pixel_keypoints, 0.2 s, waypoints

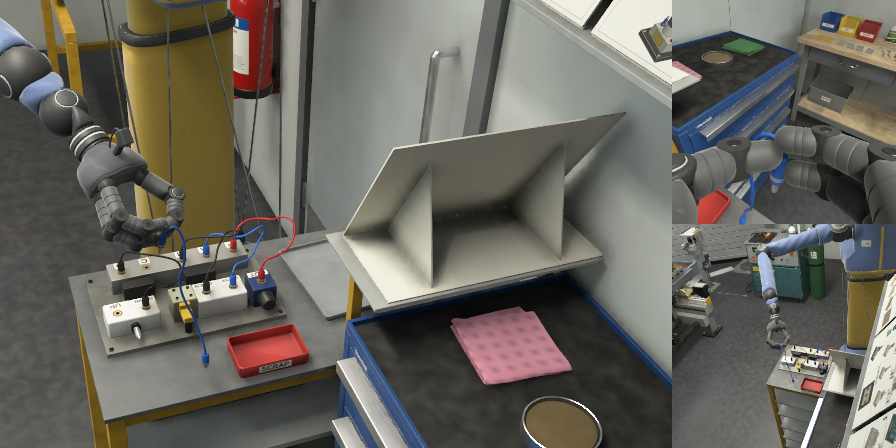R -263 17 1341, 64 74 -22, -64 36 -68, 0, tips 0 -13 160, 15 2 157, -15 11 161. Base. Camera 1116, 6 -82 -57

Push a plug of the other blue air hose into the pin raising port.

R282430500t500510493i500498499m500489495 B500500500
